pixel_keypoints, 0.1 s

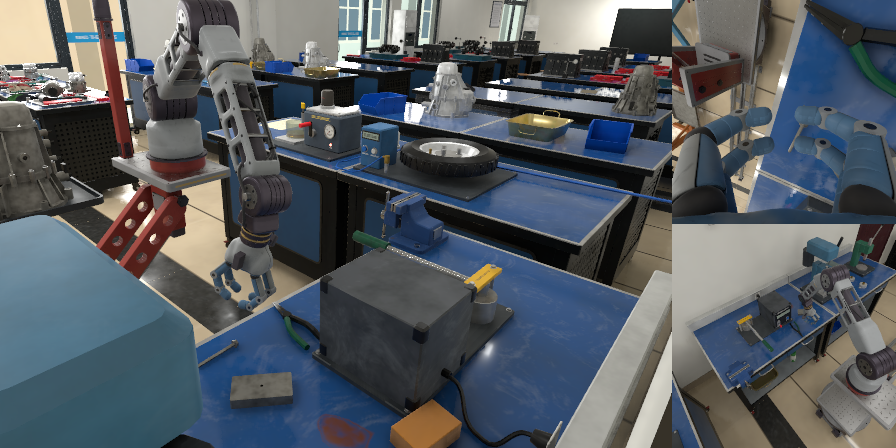R -206 161 973, -29 86 42, 87 42 -25, 22, tips 18 -19 131, 18 19 131, -18 19 131, -18 -19 131. Camera 1456, 2 -91 -41

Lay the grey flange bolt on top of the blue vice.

R393556458383623468399639455t500500500i500500500m500500500r500500500
